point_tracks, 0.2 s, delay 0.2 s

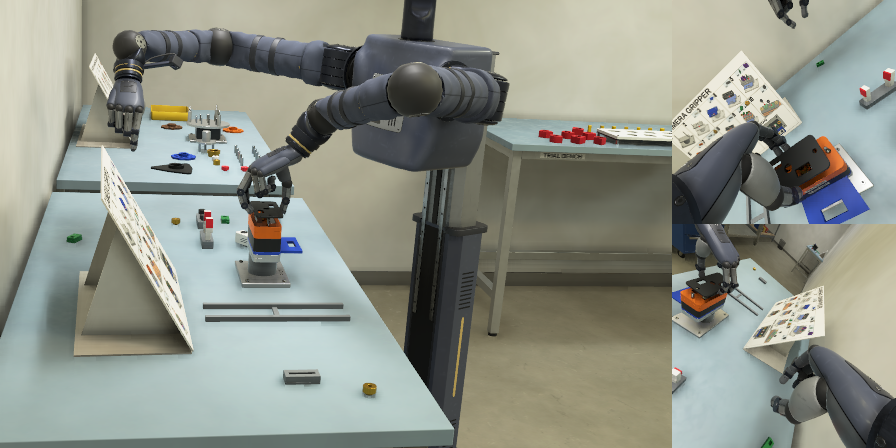R -437 -175 2027, -8 96 26, 18 27 -95, 10, tips 16 29 125, 15 65 125, 7 44 74, -10 40 66, -21 39 60. L -146 -35 1918, -9 96 26, 98 3 22, 51, tips 15 -10 125, 23 -76 125, 7 -76 125, -10 -43 56, -22 -41 51. Base. Camera 1490, 8 -96 -27
0: (133.7, 86.6, 1.995)
1: (132.8, 140.8, 2.041)
2: (132.4, 143.5, 2.013)
3: (0.016, 0.029, 0.125)
4: (0.015, 0.065, 0.125)
5: (0.007, 0.044, 0.074)
6: (-0.010, 0.040, 0.066)
7: (-0.021, 0.039, 0.060)
10: (267.7, 148.1, 1.886)
11: (280.8, 206.4, 1.925)
12: (246.0, 205.1, 1.910)
13: (0.015, -0.010, 0.125)
14: (0.023, -0.076, 0.125)
15: (0.007, -0.076, 0.125)
16: (-0.010, -0.043, 0.056)
17: (-0.022, -0.041, 0.051)
base: (0.000, 0.000, 0.000)

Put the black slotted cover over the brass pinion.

0: (133.7, 86.6, 1.995)
1: (132.8, 140.8, 2.041)
2: (132.5, 143.5, 2.013)
4: (0.015, 0.064, 0.125)
6: (-0.010, 0.040, 0.065)
10: (266.8, 147.5, 1.891)
11: (276.7, 205.4, 1.929)
12: (249.3, 204.6, 1.917)
13: (0.015, -0.022, 0.124)
14: (0.023, -0.070, 0.125)
15: (0.007, -0.070, 0.124)
17: (-0.021, -0.040, 0.052)
